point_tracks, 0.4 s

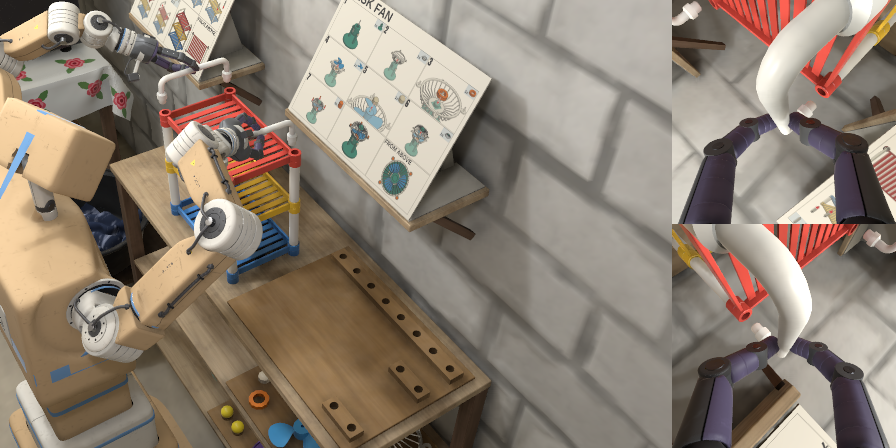R -171 -198 1827, 34 -22 92, -39 -92 -7, 7, tips 0 -11 145, 0 12 146. L -347 -374 2007, 87 31 39, -44 12 89, 7, tips 0 11 145, 0 -13 146. Base. Camera 1528, 4 -73 -68
0: (232.1, 139.3, 1.717)
1: (259.2, 138.1, 1.828)
2: (254.5, 126.8, 1.826)
3: (0.000, -0.011, 0.145)
4: (0.000, 0.012, 0.146)
10: (142.8, 48.2, 1.960)
11: (189.1, 69.1, 2.019)
12: (192.3, 66.0, 1.995)
13: (0.000, 0.011, 0.145)
14: (0.000, -0.013, 0.146)
base: (0.000, 0.000, 0.000)

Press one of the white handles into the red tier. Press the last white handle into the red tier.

0: (235.3, 143.5, 1.730)
1: (261.3, 140.0, 1.840)
2: (257.6, 131.6, 1.838)
3: (0.000, 0.017, 0.128)
4: (0.000, -0.031, 0.116)
10: (144.7, 52.5, 1.976)
11: (191.5, 72.5, 2.028)
12: (193.6, 70.1, 2.010)
13: (0.000, -0.018, 0.127)
14: (0.000, 0.031, 0.114)
